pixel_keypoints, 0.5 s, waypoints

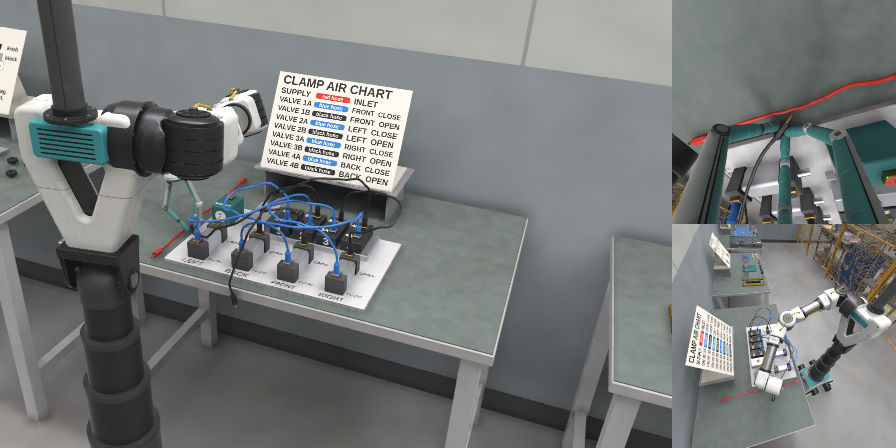R -408 10 1897, 18 94 28, 93 -25 25, 7, tips 0 -14 198, 1 7 195, -7 6 196. Base. Camera 1803, 5 -87 -48

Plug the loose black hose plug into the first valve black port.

R346435495349498494364493496t500528488i491476491m521477488 B500500500
